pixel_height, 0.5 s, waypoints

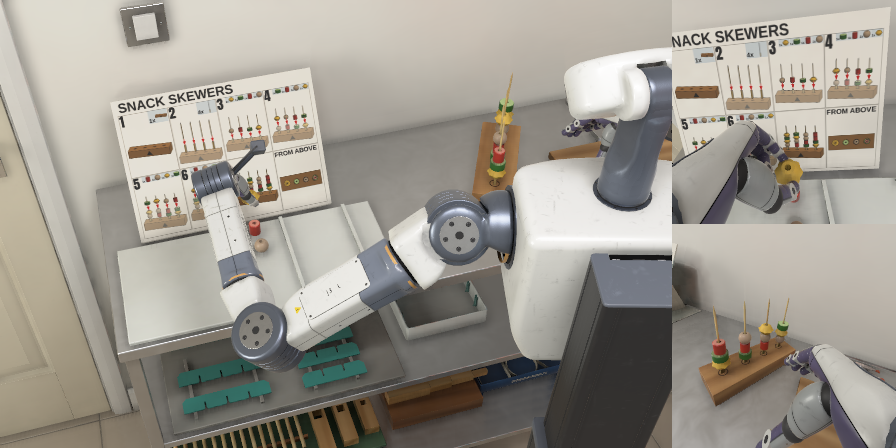R 497 1108 1365, -48 88 -2, -30 -14 94, 96, tips 15 -12 123, 21 106 124, 4 106 125, -13 107 122, -28 104 102. L -194 1144 1273, 41 87 28, 56 0 -83, 13, tips 15 -27 124, 15 -67 125, 6 -44 67, -10 -41 59, -22 -41 53. Base. Camera 1261, -1 69 72, 100 1 0

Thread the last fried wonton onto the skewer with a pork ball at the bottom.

R580149153 L297181126501514499487t500495499i501505499m500500500r500500501l500500500 B500500500
